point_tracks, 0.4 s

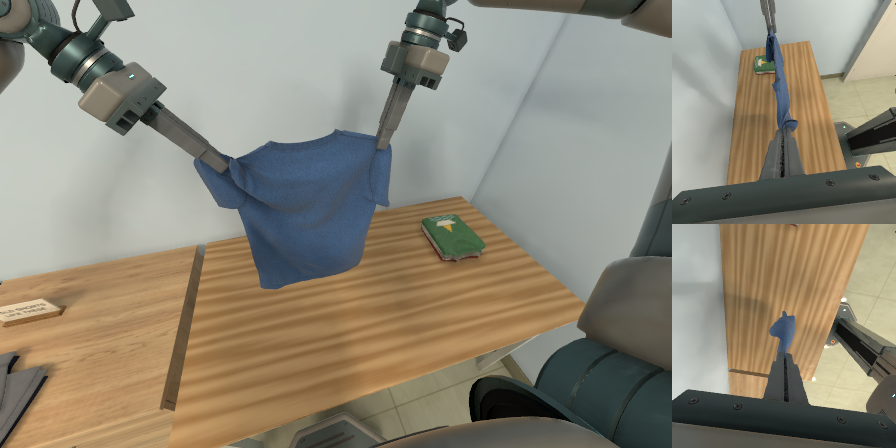R 98 -176 482, -25 75 61, 29 66 -69, 3. L -213 -113 412, 54 48 69, 30 66 -69, 3. Base. Head -17 43. Camera 786, 0 -73 -68
0: (405.1, 76.9, 0.409)
1: (378.2, 138.9, 0.490)
2: (382.7, 143.2, 0.474)
10: (145.7, 107.3, 0.330)
11: (218.8, 164.7, 0.404)
12: (219.5, 158.9, 0.420)
base: (0.000, 0.000, 0.000)
head: (-0.301, 0.751)

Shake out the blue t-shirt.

0: (404.1, 77.3, 0.412)
1: (377.9, 139.1, 0.492)
2: (381.9, 142.9, 0.478)
10: (146.7, 107.6, 0.333)
11: (219.0, 164.2, 0.408)
12: (219.6, 159.2, 0.422)
